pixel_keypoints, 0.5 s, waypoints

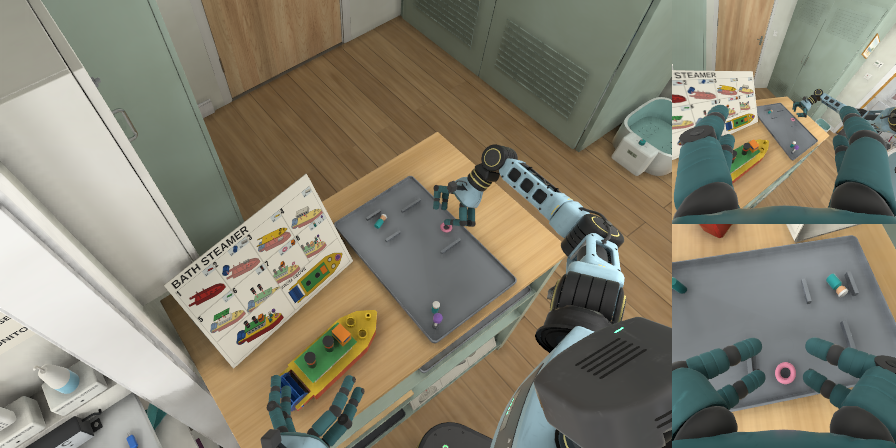R 288 -16 1364, -53 65 55, -42 -76 50, 38, tips 19 -27 111, 19 27 111, -19 27 111, -19 -27 111. L -33 263 803, 21 -73 65, 89 -12 -43, 112, tips 19 66 131, 19 -66 131, -19 -66 131, -19 66 131. Base. Camera 1241, -6 -53 -85

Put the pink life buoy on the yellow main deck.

R630462537606515538597495534t500500500i500501500m500500500r500499500 L459857500516745500444743500 B500500500
